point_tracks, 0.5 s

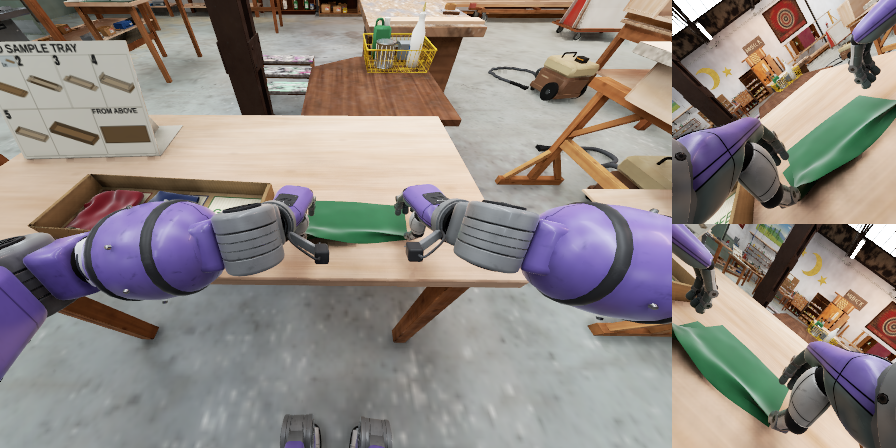R 146 -4 476, -2 39 92, -15 -91 39, 40, tips 15 19 124, 21 74 126, 4 74 125, -13 75 121. L -65 -2 476, 2 39 92, -15 91 -38, 40, tips 15 -19 125, 21 -74 125, 4 -75 125, -12 -75 122. Base. Camera 1274, 0 -62 -79
0: (425.8, 191.7, 0.365)
1: (407.7, 234.3, 0.464)
2: (400.1, 208.7, 0.487)
3: (0.015, 0.019, 0.124)
4: (0.021, 0.074, 0.126)
5: (0.004, 0.074, 0.125)
6: (-0.013, 0.075, 0.121)
10: (294.1, 193.2, 0.365)
11: (301.7, 235.3, 0.465)
12: (307.5, 209.4, 0.488)
13: (0.015, -0.019, 0.125)
14: (0.021, -0.074, 0.125)
15: (0.004, -0.075, 0.125)
16: (-0.012, -0.075, 0.122)
base: (0.000, 0.000, 0.000)

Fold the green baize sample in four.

0: (447.2, 157.4, 0.350)
1: (429.4, 214.9, 0.438)
2: (412.2, 192.9, 0.466)
4: (0.020, 0.074, 0.125)
6: (-0.013, 0.074, 0.121)
10: (275.0, 160.1, 0.351)
11: (281.8, 216.7, 0.439)
12: (296.8, 194.1, 0.468)
14: (0.021, -0.075, 0.125)
15: (0.005, -0.075, 0.126)
16: (-0.013, -0.075, 0.122)
